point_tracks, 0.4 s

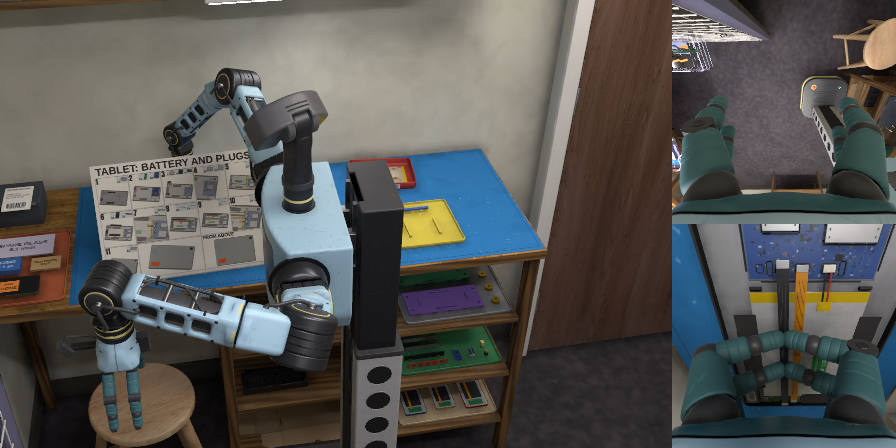R -429 -72 2431, -1 81 58, 18 58 -80, 0, tips 19 -6 108, 19 6 108, -19 7 108, -19 -6 108. L -343 275 1384, 0 81 59, -16 -58 80, 112, tips 19 66 131, 19 -66 131, -19 -66 131, -19 66 131. Base. Camera 2227, 1 -81 -59
0: (182.3, 162.6, 2.361)
1: (186.3, 196.1, 2.439)
2: (186.6, 200.0, 2.423)
3: (0.019, -0.006, 0.108)
4: (0.019, 0.006, 0.108)
5: (-0.019, 0.007, 0.108)
6: (-0.019, -0.006, 0.108)
10: (115.5, 337.3, 1.314)
11: (127.9, 362.0, 1.437)
12: (124.7, 421.4, 1.332)
13: (0.019, 0.066, 0.131)
14: (0.019, -0.066, 0.131)
15: (-0.019, -0.066, 0.131)
16: (-0.019, 0.066, 0.131)
base: (0.000, 0.000, 0.000)

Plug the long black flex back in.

0: (182.0, 162.9, 2.362)
1: (186.1, 196.4, 2.440)
2: (186.3, 200.2, 2.424)
3: (0.019, -0.004, 0.107)
4: (0.019, 0.002, 0.106)
5: (-0.019, 0.002, 0.105)
6: (-0.019, -0.002, 0.106)
10: (115.6, 337.4, 1.314)
11: (127.9, 362.1, 1.437)
12: (124.7, 421.5, 1.332)
